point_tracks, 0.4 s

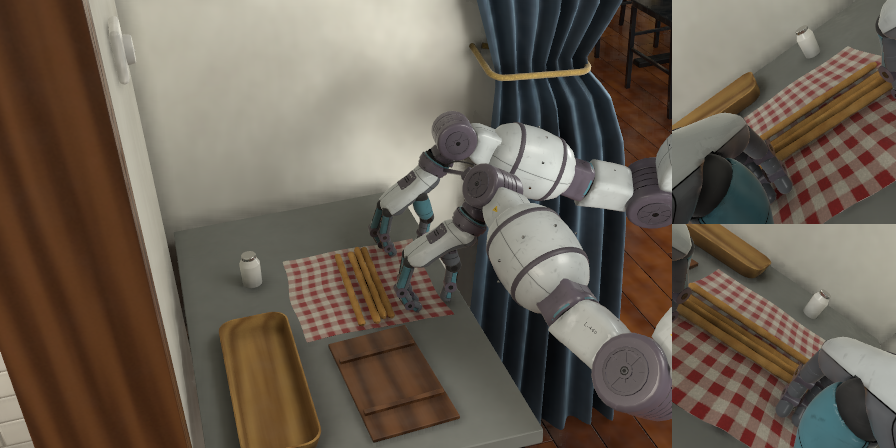R 144 41 1909, 8 85 52, -98 17 -12, 39, tips 22 28 153, 30 88 155, 6 88 154. L 179 137 1746, 8 85 52, 98 -16 12, 40, tips 21 -28 153, 30 -88 154, 5 -88 155. Base. Camera 1912, -9 -85 -52
0: (401.6, 193.1, 1.846)
1: (417.7, 240.4, 1.912)
2: (390.2, 245.1, 1.905)
3: (0.022, 0.028, 0.153)
4: (0.030, 0.088, 0.155)
5: (0.006, 0.088, 0.154)
10: (427.1, 241.6, 1.684)
11: (443.7, 291.7, 1.750)
12: (413.6, 297.1, 1.742)
13: (0.021, -0.028, 0.153)
14: (0.030, -0.088, 0.154)
15: (0.005, -0.088, 0.155)
base: (0.000, 0.000, 0.000)

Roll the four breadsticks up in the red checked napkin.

0: (402.2, 194.5, 1.848)
1: (418.2, 241.7, 1.915)
2: (390.7, 246.4, 1.908)
3: (0.022, 0.029, 0.153)
4: (0.030, 0.088, 0.154)
5: (0.006, 0.089, 0.154)
10: (427.4, 243.3, 1.685)
11: (443.9, 293.3, 1.751)
12: (413.8, 298.7, 1.744)
13: (0.021, -0.027, 0.153)
14: (0.030, -0.087, 0.154)
